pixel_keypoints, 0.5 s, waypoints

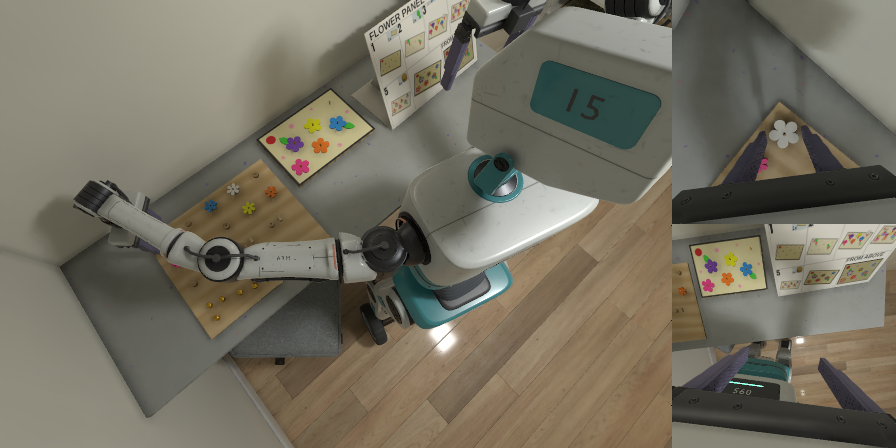R 288 -316 708, 2 35 94, 90 -41 13, 128. L -487 40 949, 2 35 93, 3 -93 35, 63. Base. Camera 930, -2 -35 -94

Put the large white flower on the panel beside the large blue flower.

R662191500 L301499508328501507322543508
